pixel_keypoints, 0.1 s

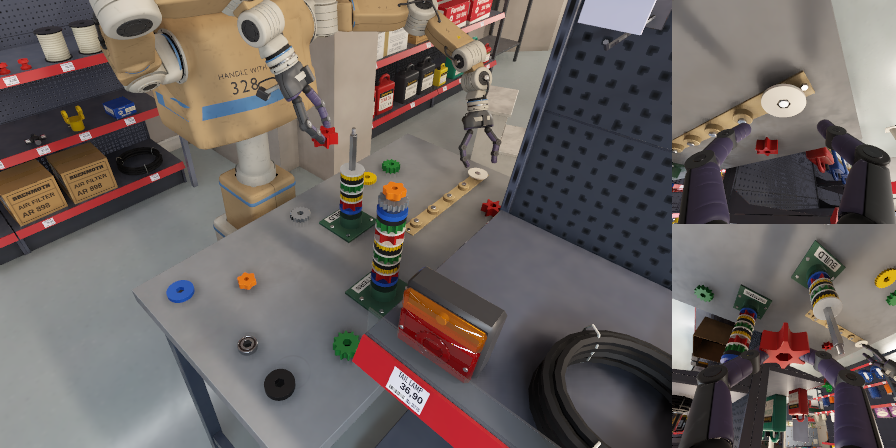R -27 -194 901, 47 75 46, 25 -62 74, 29, tips 0 -23 145, 0 23 146. L 439 -193 1301, 12 97 20, 96 -16 22, 75, tips 0 46 146, 0 -46 147. Base. Camera 754, 1 -76 -65

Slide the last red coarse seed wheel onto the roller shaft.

R471268516497349523501339510t500512496i500483494 L640344500656401500629407500t500500500i500500500
